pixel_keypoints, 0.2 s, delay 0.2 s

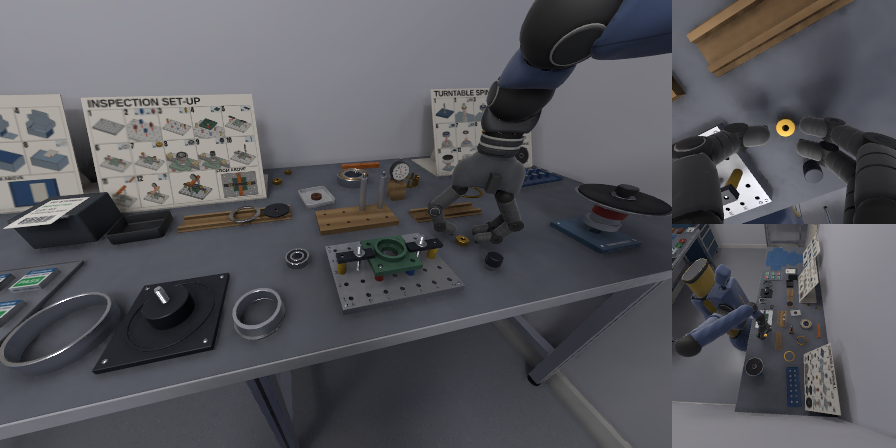R 274 23 482, 1 83 56, 95 16 -25, 32, tips 0 -28 158, 15 27 160, -15 26 160. Base. Head -3 34. Camera 318, 0 -83 -56

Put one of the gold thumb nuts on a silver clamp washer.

R646440504t500500500i500500500m500500499 B500500500
